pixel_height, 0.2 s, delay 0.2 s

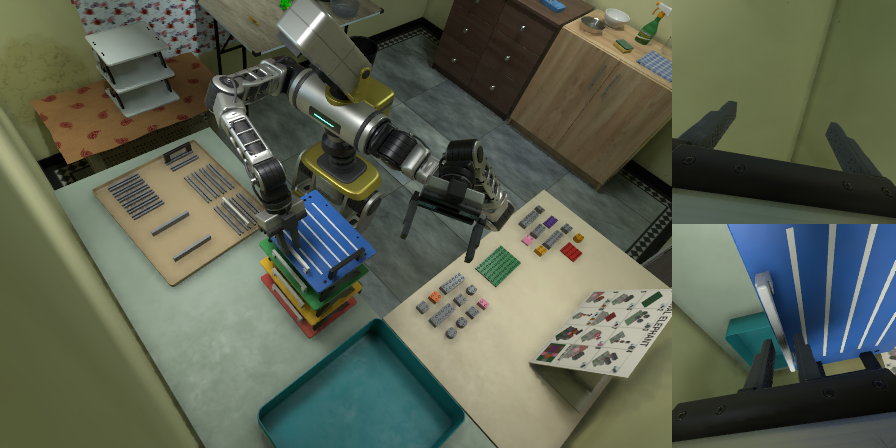R -2 905 565, 28 91 -31, 76 -1 65, 24. L 260 616 412, -34 17 -92, 94 0 -35, 110. Base. Camera 1268, 10 81 58, 99 -12 0

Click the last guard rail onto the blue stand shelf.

R271231404500500500500 L436242652
